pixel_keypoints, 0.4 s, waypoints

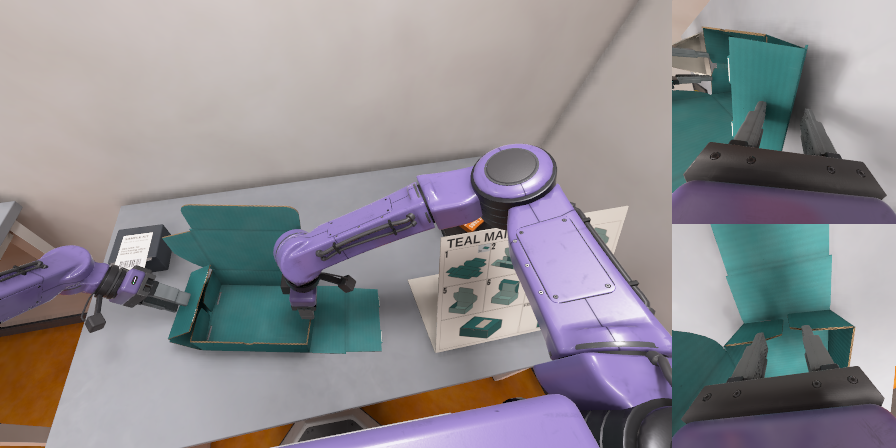R -63 179 680, 0 60 80, -1 80 -60, 49. L -365 181 685, 70 44 56, -72 40 57, 50. Base. Head -9 53. Camera 740, 0 -60 -80

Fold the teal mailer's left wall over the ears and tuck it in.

R468581511474593512472640506 L307602476354634482371622479 B500500500
